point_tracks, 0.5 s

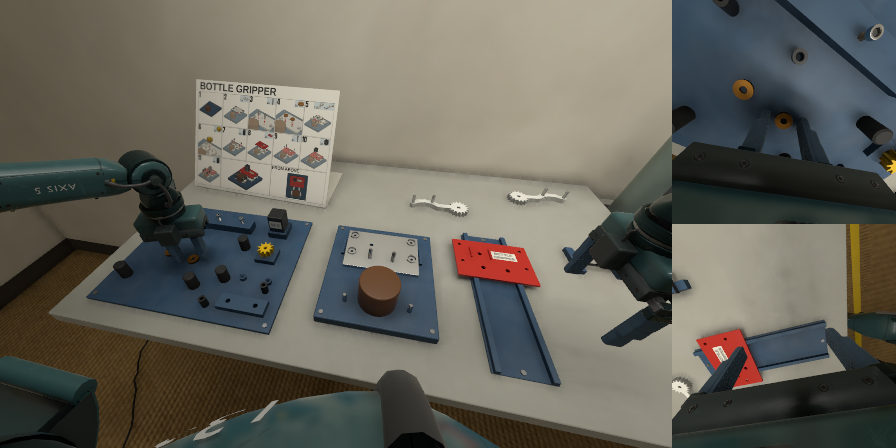R 380 110 388, 0 74 67, -21 65 -73, 110. L -316 69 576, 0 74 67, 99 -10 11, 38. Base. Head 12 42. Camera 1279, 0 -74 -67
0: (659.3, 240.8, 0.308)
1: (572.7, 263.9, 0.436)
2: (617.6, 340.8, 0.341)
10: (167.1, 212.5, 0.496)
11: (204.5, 253.2, 0.579)
12: (176.5, 256.2, 0.573)
base: (0.000, 0.000, 0.000)
head: (0.209, 0.733)

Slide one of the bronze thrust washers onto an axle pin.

0: (659.4, 240.8, 0.308)
1: (572.8, 263.8, 0.436)
2: (617.6, 340.8, 0.341)
10: (167.0, 212.7, 0.495)
11: (195.5, 254.3, 0.577)
12: (185.6, 255.4, 0.574)
